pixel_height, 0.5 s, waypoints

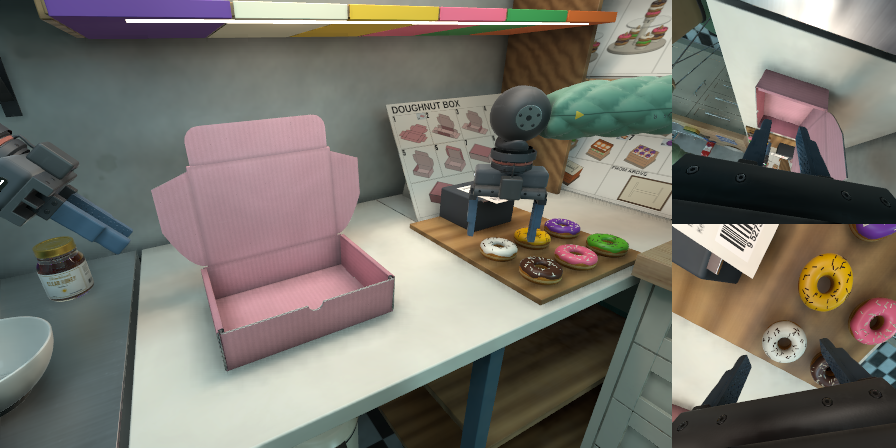R 292 290 591, 0 100 -1, 95 0 -33, 91. L -267 171 375, 61 76 21, -44 10 89, 33. Base. Camera 354, -2 40 91, 100 4 0

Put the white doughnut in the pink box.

R498245035500500500498 L116235184 B500500500
